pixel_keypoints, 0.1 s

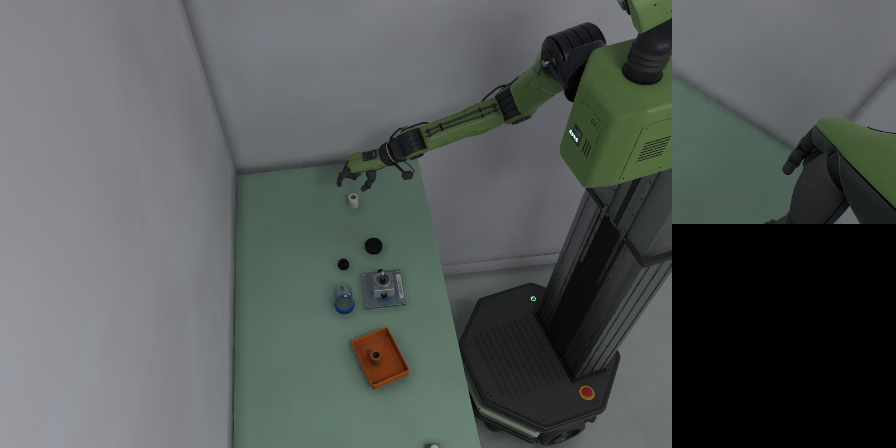R 45 -108 1754, -27 56 79, -96 -17 -21, 35, tips 15 12 125, 15 82 126, 7 43 74, -10 40 66. Camera 1478, -7 -58 -81

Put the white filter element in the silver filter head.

R529408526526450525506444524t500498500i500501500m500500500r500500499
